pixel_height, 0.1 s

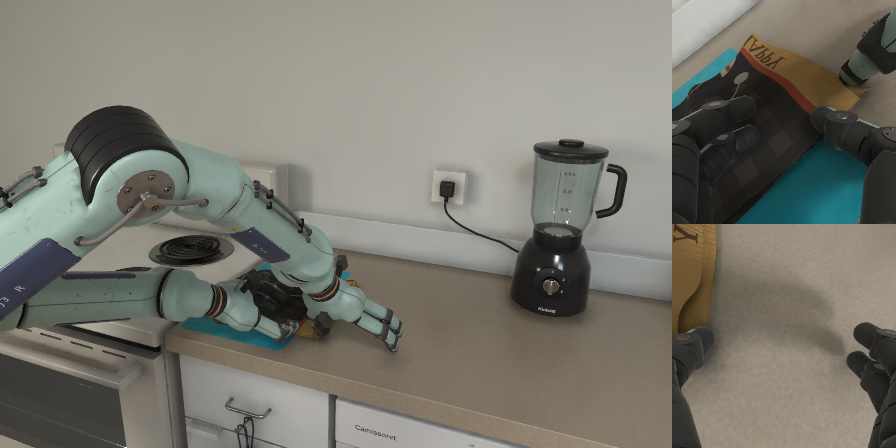R 49 538 927, 36 78 51, 89 -12 -44, 130, tips 0 -77 177, 15 75 178, -15 75 178. L -104 533 993, 62 47 64, 53 35 -77, 50, tips 0 37 177, 15 -35 178, -15 -36 178. Camera 569, 0 32 95, 100 -1 0

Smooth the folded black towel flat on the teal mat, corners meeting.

R357332029499500499499t500501500i500500500m500501500 L283312035500500500501t500500500i500500500m500500500
